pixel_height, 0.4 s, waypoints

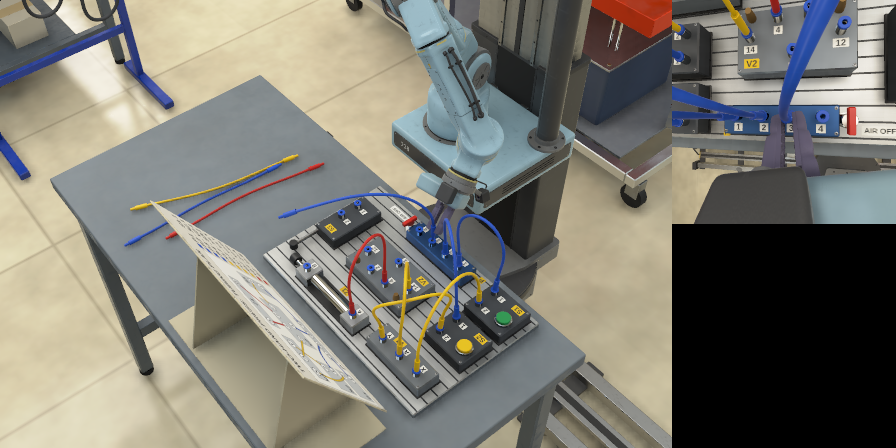R 136 1306 1164, -44 77 -47, -73 0 68, 9. Base. Camera 1398, -4 74 67, 100 5 0

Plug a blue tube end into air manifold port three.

R437226092500500500491
